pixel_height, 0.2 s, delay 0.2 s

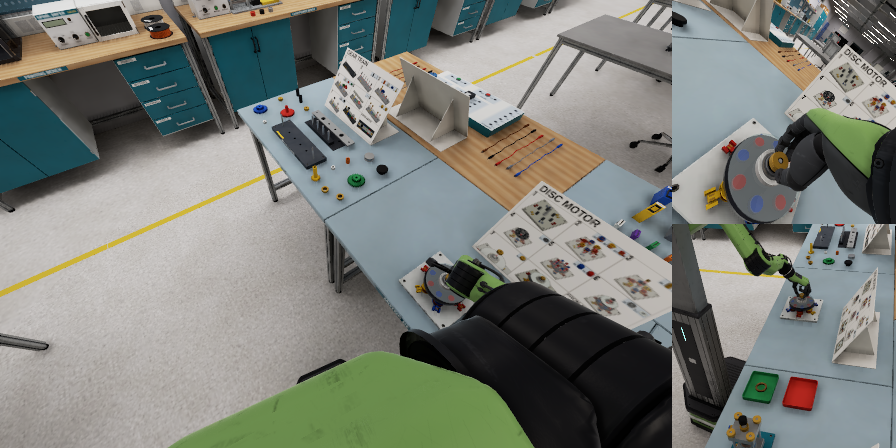R 354 736 300, 0 100 -1, 71 1 70, 18, tips 11 29 123, 25 63 126, 6 61 124, -11 43 56. Base. Head -22 56. Camera 840, 0 83 56, 100 0 0

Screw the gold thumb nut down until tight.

R451276104501536500483t514520494i496487496m500493497r500500500 B500500500 E499500
